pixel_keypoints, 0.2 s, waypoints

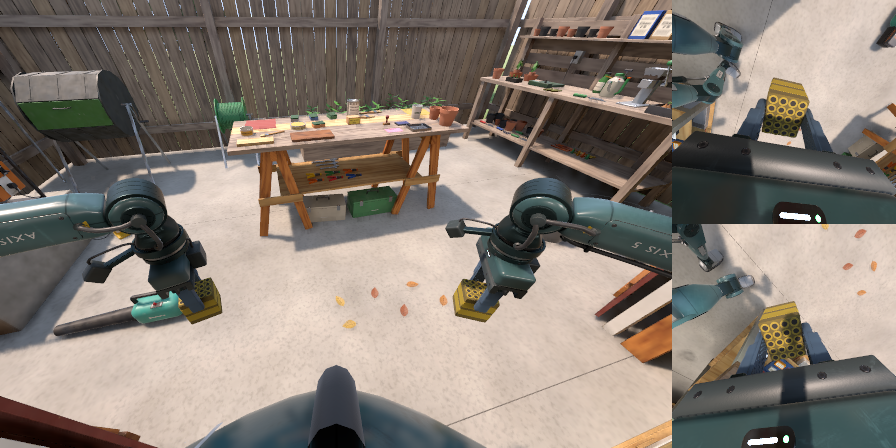R 277 133 456, 0 76 65, 25 -63 74, 47. L -271 135 456, 0 76 64, -43 -58 69, 47. Base. Head 0 40. Camera 586, 0 -77 -64

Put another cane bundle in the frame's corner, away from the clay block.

R670538501645620509639583493 L332538500360586493361620508 B550501446
